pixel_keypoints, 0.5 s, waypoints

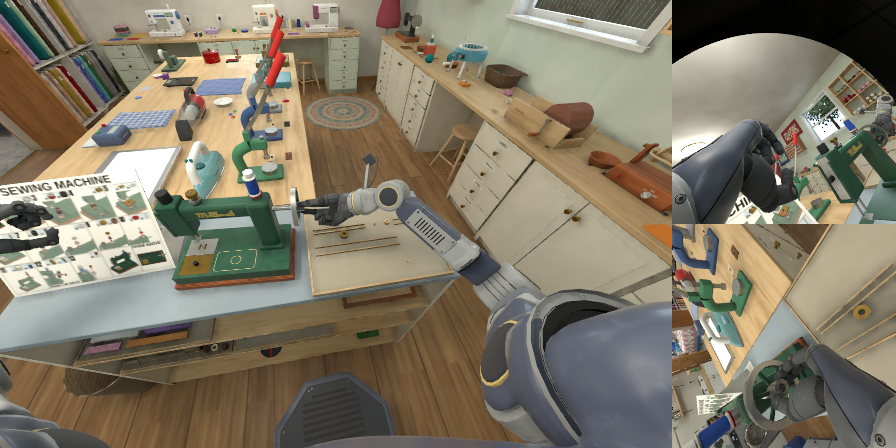R -86 -48 601, -100 5 -7, -6 18 98, 17, tips 15 30 124, 25 61 125, 7 62 126, -10 43 56, -22 42 51. L -570 -3 461, 68 -20 70, -29 81 51, 12, tips 17 -28 106, 17 -66 108, 6 -43 74, -10 -40 66, -21 -39 59. Base. Head -11 50. Camera 624, 0 -64 -77

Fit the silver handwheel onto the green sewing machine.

R510470499466471510467474486t505522493i497488495m499488495r500500500l501499500 L127518501t500500500i500500500m500499499r500500500l500500499 B500500500
